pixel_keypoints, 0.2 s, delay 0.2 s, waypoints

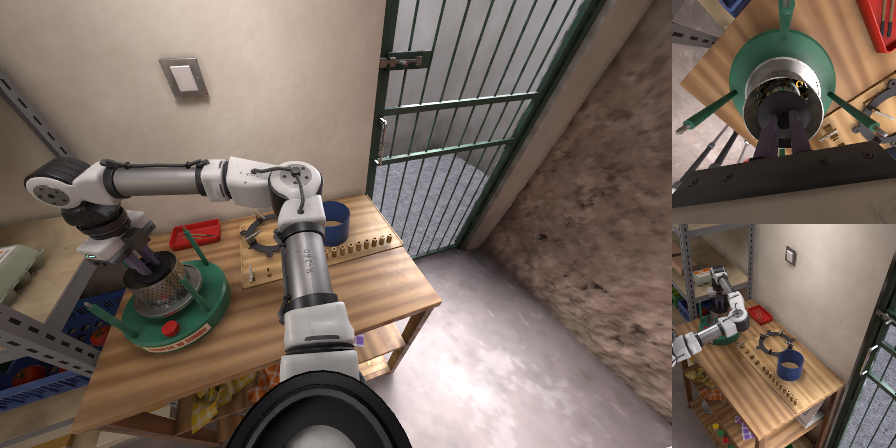R -430 95 513, 0 72 69, 12 -69 72, 16. Base. Camera 615, 0 -73 -68

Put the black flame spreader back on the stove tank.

R277505501306572495319549505 B500500500
